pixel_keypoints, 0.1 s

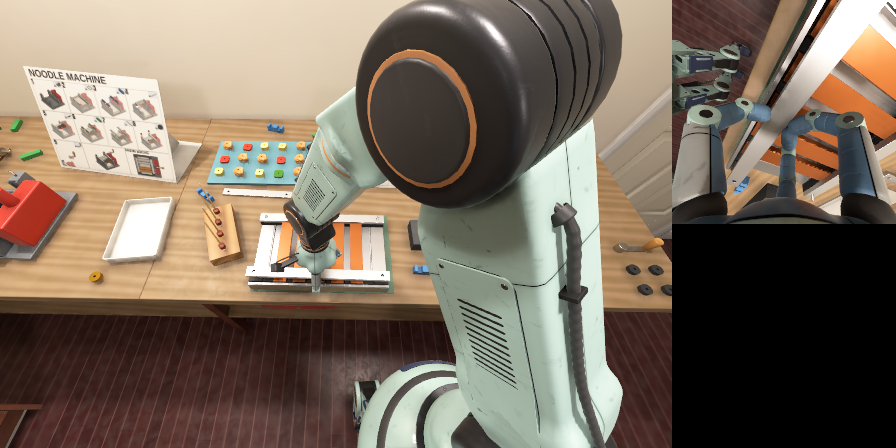R -43 118 690, 0 56 83, 2 -83 56, 17, tips 0 -24 134, 6 11 127, -7 11 128. Base. Head 0 57. Camera 696, 0 -54 -84

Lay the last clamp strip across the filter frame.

R479533500481575506482562494t500522486i488484484m514485482 B500500500
